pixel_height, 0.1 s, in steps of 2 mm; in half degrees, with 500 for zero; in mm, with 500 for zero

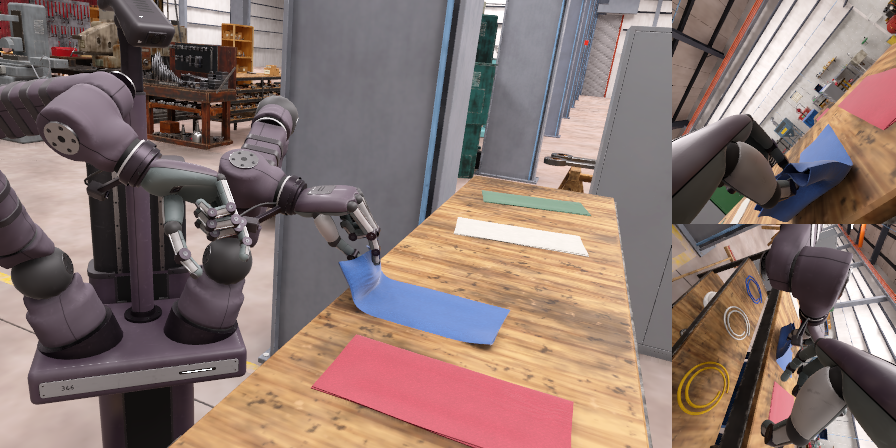R -137 282 658, 50 75 -43, 72 -8 69, 37, tips 15 5 140, 15 78 141, 6 35 80, -9 32 70, -22 32 63. L 80 312 776, 66 75 -3, -70 62 34, 0, tips 15 -29 141, 15 -45 142, 7 -38 66, -9 -37 57, -23 -35 52. Camera 1575, 2 32 95, 100 -7 0

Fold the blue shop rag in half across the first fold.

R218259646500500500499t500500500i500500499m501500500r500500501l500500500 L391248643508500517500t501482495i503517492m500501500r500501500l500501500
